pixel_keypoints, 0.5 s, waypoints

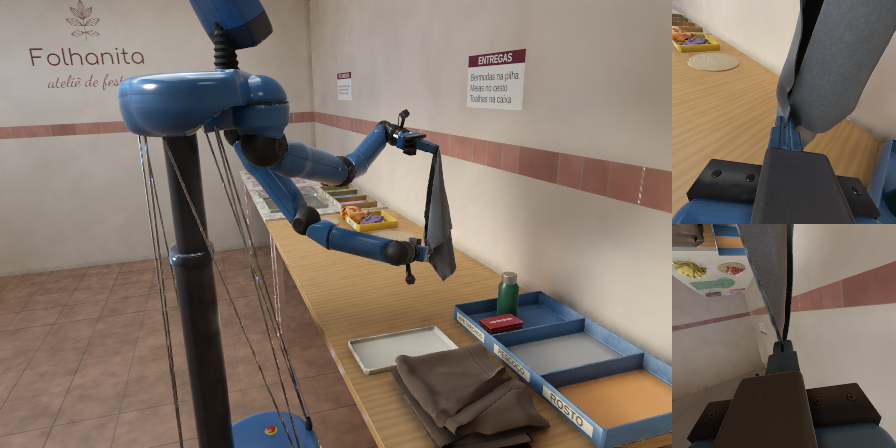R 320 -246 1560, 66 38 -65, 74 -22 63, 2. L 303 94 1627, 53 3 85, 84 13 -53, 2. Base. Camera 720, -4 -96 -28

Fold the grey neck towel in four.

R569373500595388502597386498 L572541501588540502585539499 B500500500
